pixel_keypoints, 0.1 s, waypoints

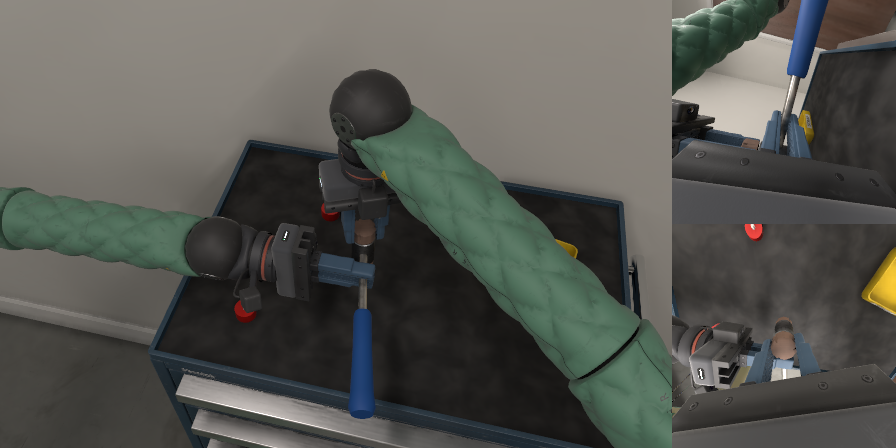R 38 9 838, 0 63 78, 98 -14 11, 30. L 39 69 838, 98 17 -15, 1 63 77, 10. Camera 817, 0 -64 -77

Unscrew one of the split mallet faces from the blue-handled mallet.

R529414500502513498550502501 L442551501528582495528568505
